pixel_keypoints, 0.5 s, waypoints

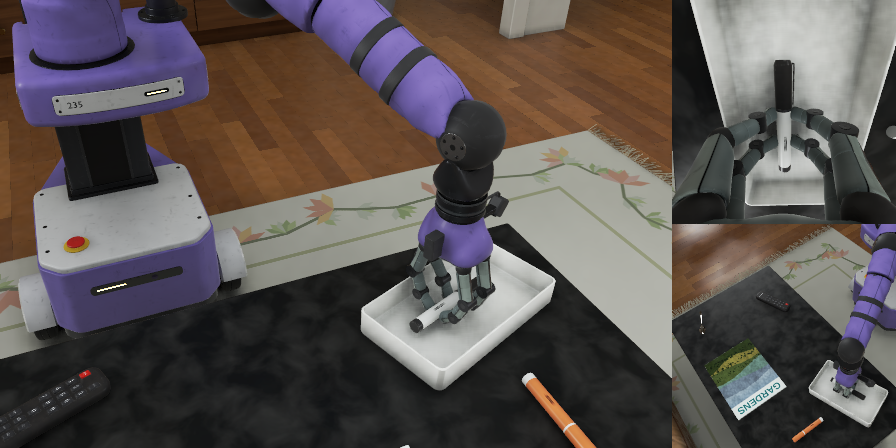R 147 104 870, 0 80 60, 67 44 -60, 11, tips 18 -13 146, 18 14 146, -18 13 146, -18 -14 146. Camera 624, 0 -80 -60

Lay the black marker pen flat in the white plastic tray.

R619512503603613499615625506t500513494i500482492m500482492r500517493
